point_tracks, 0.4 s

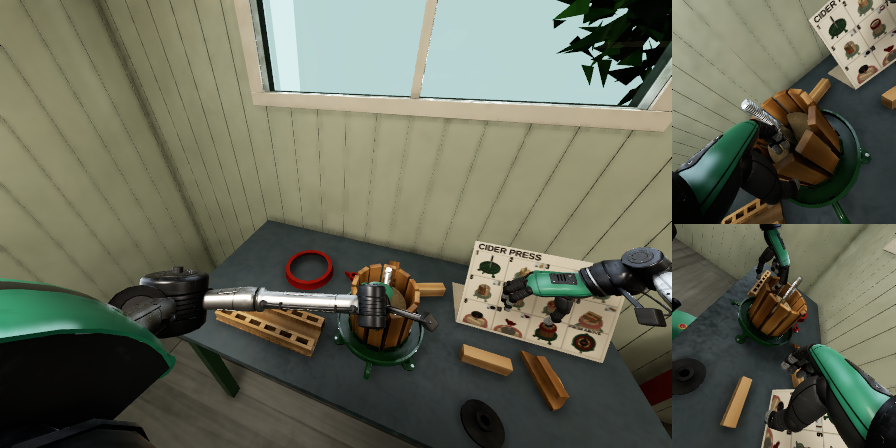R 466 215 554, 0 81 59, -86 -30 41, 65, tips 15 6 124, 21 87 126, 4 87 126, -13 87 122, -27 89 109. L 112 236 591, 1 78 62, -33 59 -74, 46, tips 15 -16 125, 23 -77 125, 6 -77 125, -10 -40 65, -21 -39 59. Base. Camera 770, 0 -81 -58
0: (554.9, 278.6, 0.484)
1: (549.1, 319.9, 0.536)
2: (506.5, 303.8, 0.572)
3: (0.015, 0.006, 0.124)
4: (0.021, 0.087, 0.126)
5: (0.004, 0.087, 0.126)
6: (-0.013, 0.087, 0.122)
7: (-0.027, 0.089, 0.109)
10: (384.0, 285.7, 0.517)
11: (375.7, 325.8, 0.567)
12: (380.6, 303.5, 0.615)
13: (0.015, -0.016, 0.125)
14: (0.023, -0.077, 0.125)
15: (0.006, -0.077, 0.125)
16: (-0.010, -0.040, 0.065)
17: (-0.021, -0.039, 0.059)
base: (0.000, 0.000, 0.000)

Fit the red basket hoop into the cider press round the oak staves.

0: (554.9, 278.6, 0.484)
1: (548.9, 319.8, 0.536)
2: (506.6, 303.9, 0.572)
3: (0.015, 0.006, 0.125)
6: (-0.013, 0.088, 0.122)
7: (-0.027, 0.088, 0.109)
10: (384.8, 279.9, 0.505)
11: (376.2, 321.4, 0.555)
12: (381.2, 299.0, 0.604)
14: (0.023, -0.076, 0.125)
16: (-0.010, -0.040, 0.066)
17: (-0.021, -0.039, 0.060)
